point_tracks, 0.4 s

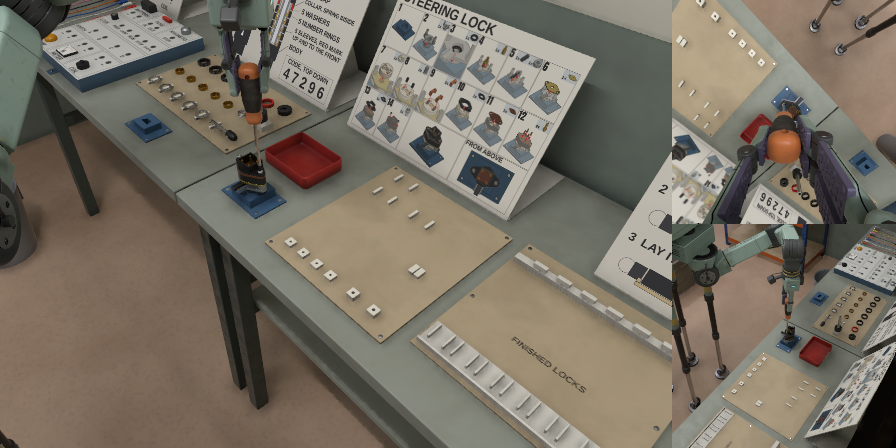R -133 -224 879, 0 74 68, -100 -5 5, 31. Base. Camera 682, 0 -73 -68
0: (240.3, 1.0, 0.798)
1: (265.3, 79.2, 0.878)
2: (232.5, 78.1, 0.880)
base: (0.000, 0.000, 0.000)

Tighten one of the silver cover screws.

0: (240.4, 1.9, 0.798)
1: (254.8, 85.0, 0.866)
2: (242.9, 73.7, 0.893)
